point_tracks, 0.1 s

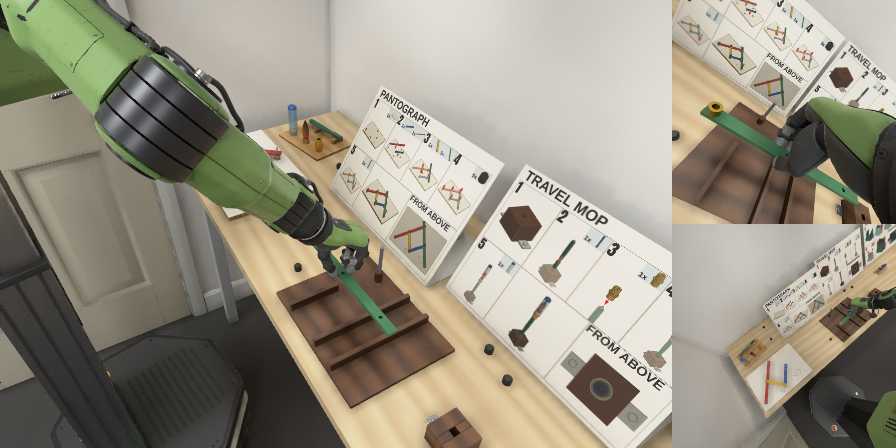R 9 81 867, 0 77 64, 86 -32 39, 13, tips 15 32 124, 24 59 125, 5 60 125, -10 42 56. Base. Camera 755, 0 -77 -64
0: (340.9, 215.8, 0.791)
1: (332.4, 270.4, 0.861)
2: (347.7, 264.1, 0.873)
3: (0.015, 0.032, 0.124)
4: (0.024, 0.059, 0.125)
5: (0.005, 0.060, 0.125)
6: (-0.010, 0.042, 0.056)
base: (0.000, 0.000, 0.000)

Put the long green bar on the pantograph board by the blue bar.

0: (341.2, 215.2, 0.789)
1: (335.5, 268.7, 0.861)
2: (345.2, 264.7, 0.869)
3: (0.017, 0.053, 0.117)
4: (0.022, 0.049, 0.122)
5: (0.005, 0.050, 0.121)
base: (0.000, 0.000, -0.001)
